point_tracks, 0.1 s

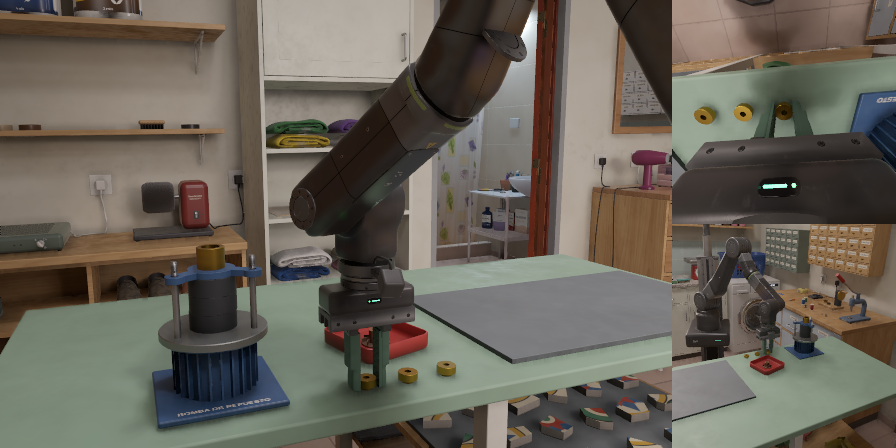R 39 194 713, 1 99 15, -94 6 -34, 23. Camera 318, -1 -99 -16
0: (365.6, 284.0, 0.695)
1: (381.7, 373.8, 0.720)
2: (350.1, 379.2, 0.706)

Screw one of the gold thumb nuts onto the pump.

0: (365.6, 281.6, 0.694)
1: (379.7, 371.9, 0.719)
2: (352.3, 376.5, 0.706)
